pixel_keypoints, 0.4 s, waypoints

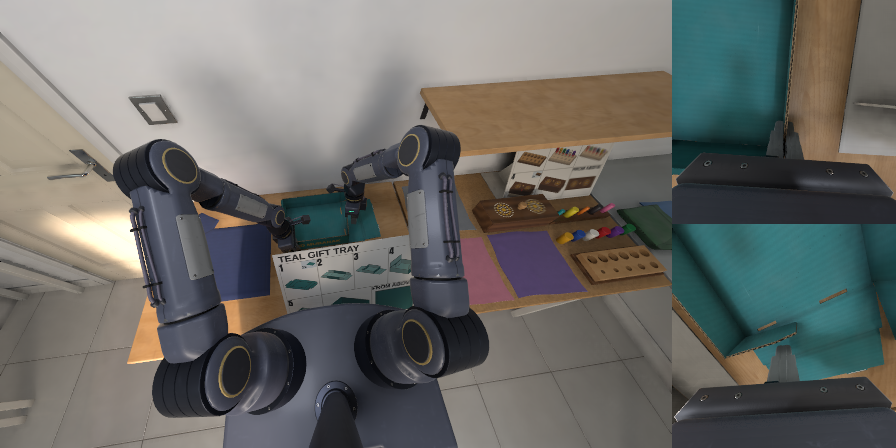R 70 -14 903, 5 66 75, 22 -74 64, 0. L -148 84 862, 21 49 84, 16 84 -53, 2. Base. Head -8 58. Camera 808, 0 -53 -85

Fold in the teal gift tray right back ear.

R517455492516493492518485499 L447510500460533503460530497 B500500500 E500500
